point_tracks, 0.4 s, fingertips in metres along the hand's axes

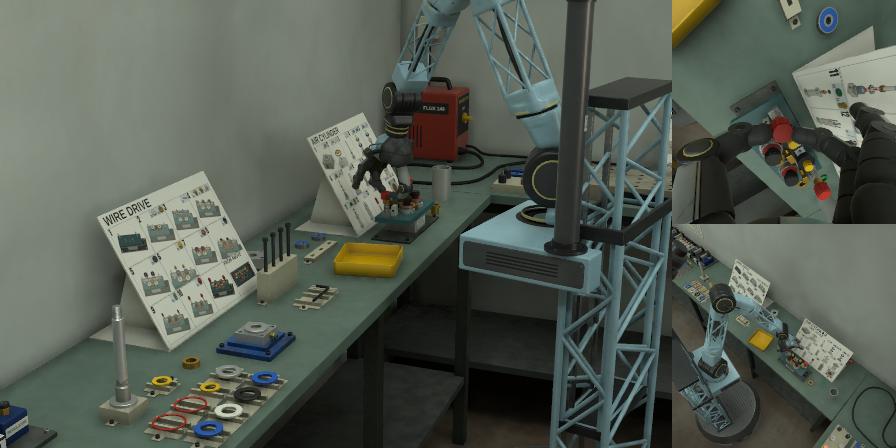R 135 -78 2692, -13 89 44, -59 -42 69, 23, tips 0 -27 158, 30 94 176, 0 19 159, -30 97 176. Base. Camera 809, -1 -96 -28
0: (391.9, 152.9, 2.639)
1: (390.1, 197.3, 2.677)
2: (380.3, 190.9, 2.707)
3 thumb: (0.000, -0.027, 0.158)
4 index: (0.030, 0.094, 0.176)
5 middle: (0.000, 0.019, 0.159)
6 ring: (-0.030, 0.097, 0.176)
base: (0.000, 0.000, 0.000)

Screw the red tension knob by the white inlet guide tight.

0: (387.1, 153.6, 2.637)
1: (386.1, 196.6, 2.682)
2: (384.2, 191.8, 2.707)
3 thumb: (0.000, -0.018, 0.154)
5 middle: (0.000, 0.009, 0.154)
